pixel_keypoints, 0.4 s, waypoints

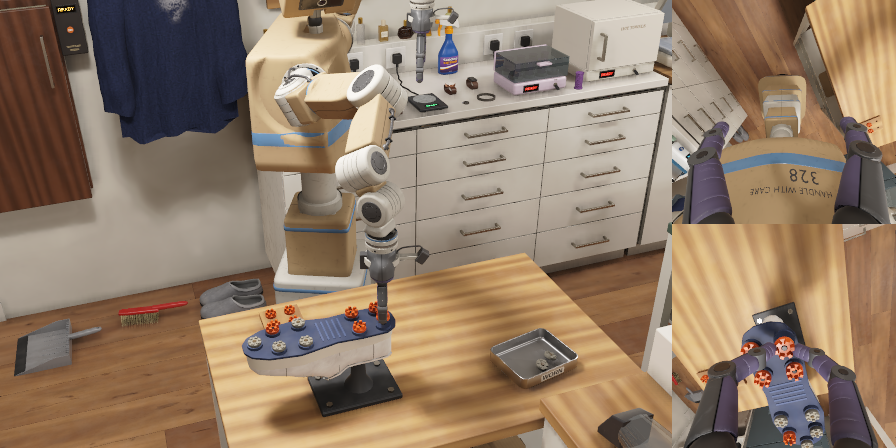R 90 169 1469, 4 87 50, -4 50 -87, 18, tips 0 -17 145, 0 18 146. L 212 -391 1895, 4 87 50, -14 50 -85, 126, tips 0 75 146, 0 -74 147. Base. Camera 1880, -4 -87 -50

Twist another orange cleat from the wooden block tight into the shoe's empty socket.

R544556503545628498545639507t500518492i500473487 L584193500582279500585251500 B500500500
